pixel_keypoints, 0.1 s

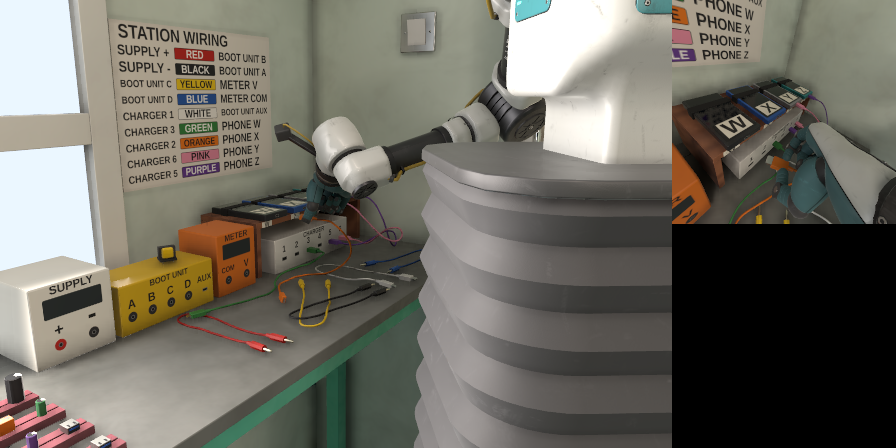R -52 -6 1093, -35 85 39, 25 -32 91, 4, tips 18 33 106, 18 60 109, 6 45 63, -10 43 56, -22 42 51. Base. Camera 361, 0 -97 -23

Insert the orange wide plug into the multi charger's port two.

R503437531486520530488515525t500506496i501491495m500500500r500500500l500500500 B500500500
